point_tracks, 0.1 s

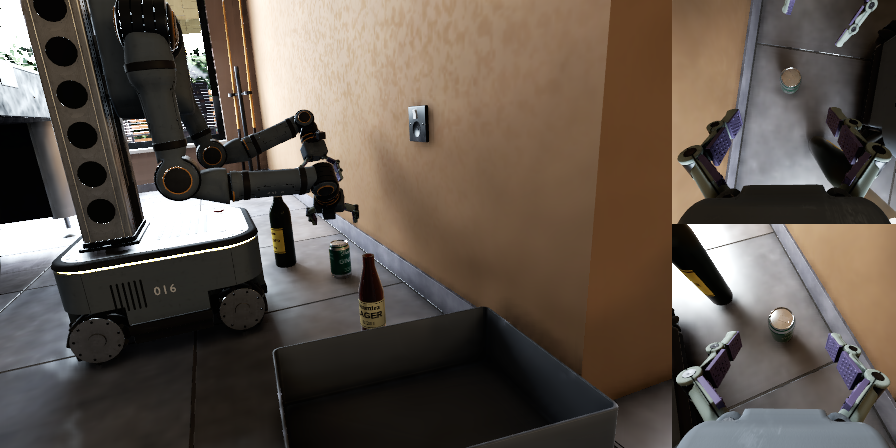R -2 -9 1182, 13 43 89, 99 -6 -12, 106. L -36 -133 1325, 31 93 -21, -88 20 -42, 106. Camera 508, -9 -96 -26
0: (328.1, 199.9, 1.075)
1: (312.9, 221.0, 1.189)
2: (355.7, 218.5, 1.174)
10: (313.0, 149.6, 1.349)
11: (306.5, 185.4, 1.298)
12: (341.0, 179.3, 1.351)

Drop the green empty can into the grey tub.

0: (331.4, 207.0, 1.108)
1: (314.4, 225.7, 1.222)
2: (356.2, 222.5, 1.214)
10: (313.1, 149.5, 1.351)
11: (306.4, 185.2, 1.300)
12: (340.9, 179.2, 1.354)
